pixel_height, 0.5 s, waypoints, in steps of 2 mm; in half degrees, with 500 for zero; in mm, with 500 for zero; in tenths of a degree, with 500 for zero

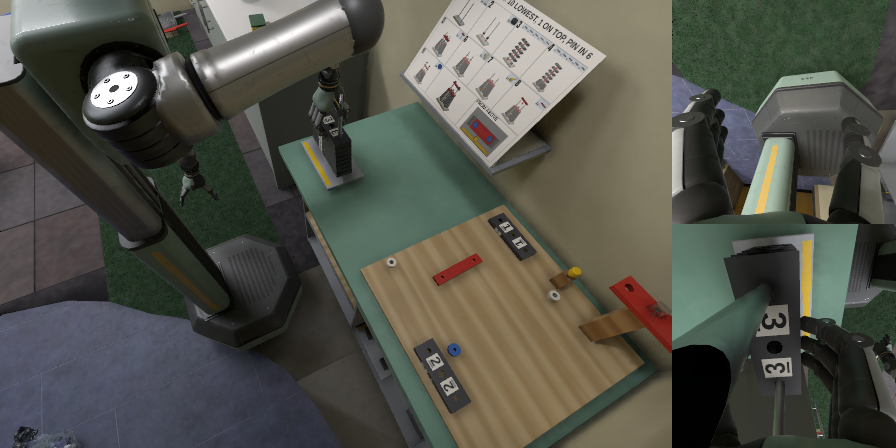R -9 714 781, 0 100 0, -91 0 -42, 50, tips 0 -45 145, 23 24 147, 0 23 147, -23 24 147. L -613 1230 856, -10 98 -18, 97 13 20, 126, tips 0 76 145, 23 -74 147, 0 -74 147, -23 -74 147. Base. Camera 1701, 2 86 51, 100 -2 0

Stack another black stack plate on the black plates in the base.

R328126493500500499514t500492500i500510500m500511500r500510500 L198198235500500500500 B500500500
